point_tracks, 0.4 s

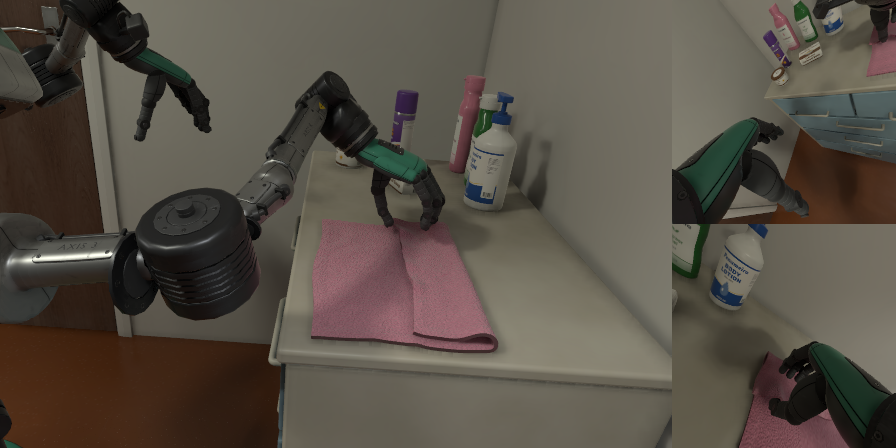R 110 -10 762, 13 91 40, 98 -5 -20, 40, tips 16 19 124, 21 74 125, 4 75 125, -12 75 121, -28 77 109. L -273 -159 827, -8 90 43, -71 25 -66, 96, tips 15 12 123, 21 -106 124, 4 -106 125, -13 -107 122, -28 -104 102. Camera 494, 8 -90 -43
0: (400.0, 141.5, 0.714)
1: (386.3, 217.9, 0.768)
2: (425.2, 215.8, 0.756)
3: (0.016, 0.019, 0.124)
4: (0.021, 0.074, 0.125)
5: (0.004, 0.075, 0.125)
6: (-0.012, 0.075, 0.121)
7: (-0.028, 0.077, 0.109)
10: (168.3, 53.9, 0.776)
11: (139.6, 133.0, 0.789)
12: (203.7, 124.5, 0.865)
13: (0.015, 0.012, 0.123)
14: (0.021, -0.106, 0.124)
15: (0.004, -0.106, 0.125)
16: (-0.013, -0.107, 0.122)
17: (-0.028, -0.104, 0.102)

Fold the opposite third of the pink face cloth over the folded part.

0: (377.9, 128.5, 0.721)
1: (365.8, 205.2, 0.774)
2: (404.0, 203.0, 0.762)
3: (0.015, 0.020, 0.124)
4: (0.020, 0.075, 0.125)
7: (-0.027, 0.077, 0.109)
10: (168.3, 54.1, 0.776)
11: (139.6, 133.2, 0.789)
12: (203.6, 124.7, 0.865)
